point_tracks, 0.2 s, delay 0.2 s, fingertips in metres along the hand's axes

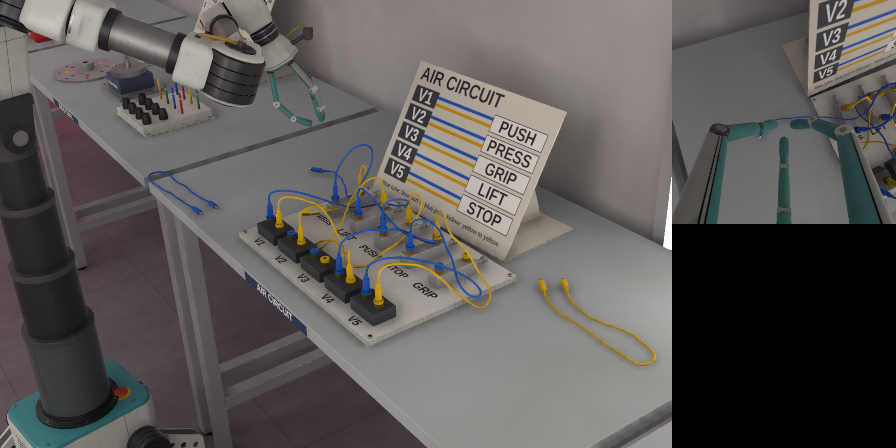R -46 -239 2012, 49 76 43, -29 60 -74, 23, tips 0 -18 199, 15 9 199, -15 9 200. Base. Camera 902, -7 -88 -48
0: (287.1, 71.0, 1.961)
1: (317.4, 111.0, 2.028)
2: (311.5, 120.8, 1.996)
3 thumb: (0.000, -0.018, 0.199)
4 index: (0.015, 0.009, 0.199)
5 middle: (-0.015, 0.009, 0.200)
base: (0.000, 0.000, 0.000)

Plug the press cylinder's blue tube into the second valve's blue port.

0: (302.8, 69.7, 1.993)
1: (321.0, 114.7, 2.064)
2: (311.0, 122.9, 2.035)
